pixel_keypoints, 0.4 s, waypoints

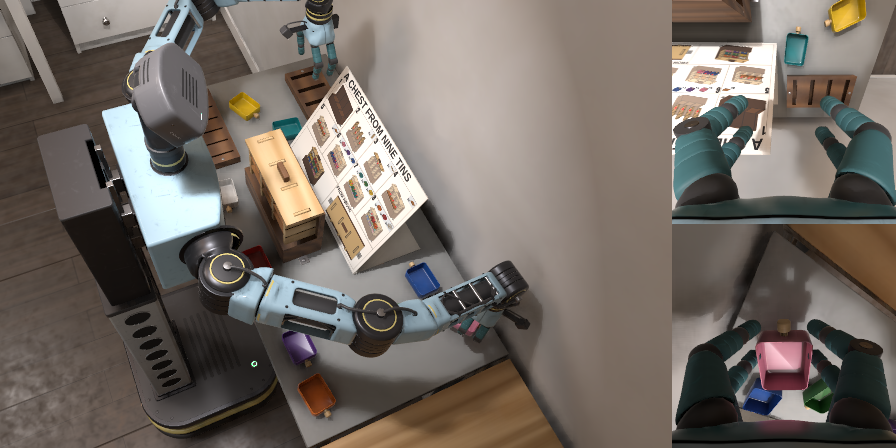R 323 228 1397, -8 50 86, -56 69 -46, 45, tips 19 -30 131, 19 31 131, -19 35 132, -19 -34 132. L -49 -396 1465, -8 51 86, -41 -80 43, 70, tips 19 43 131, 19 -43 131, -19 -43 131, -19 44 131. Base. Camera 1352, 8 -51 -86

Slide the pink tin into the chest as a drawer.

R653615499645628500630663498t500500500i500500500m500482496r500516497 L482197500470235501487276499t500500500i500500500m500500500r500500500 B500500500
